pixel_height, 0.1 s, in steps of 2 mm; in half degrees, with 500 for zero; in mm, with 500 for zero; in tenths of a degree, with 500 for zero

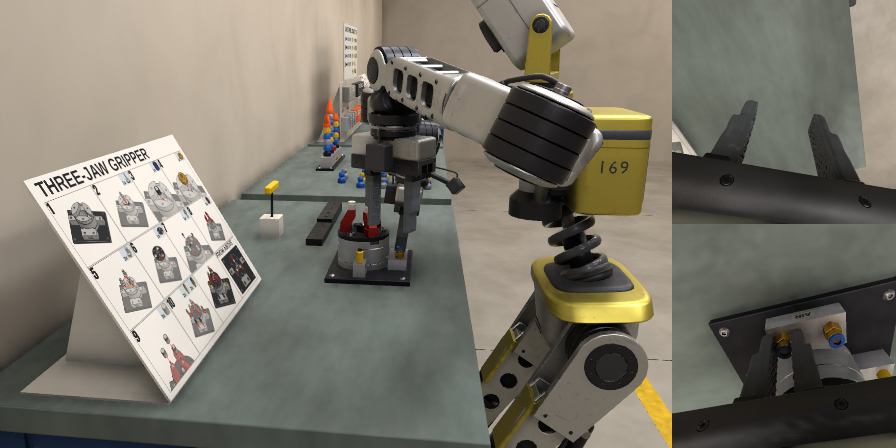R 124 352 1163, -14 99 2, -15 0 -99, 14. L 78 228 867, 0 100 0, 79 0 -62, 50. Base. Camera 1257, 0 26 97, 100 0 0

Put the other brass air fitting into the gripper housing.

R400245449500500500486 L390219515500500500501
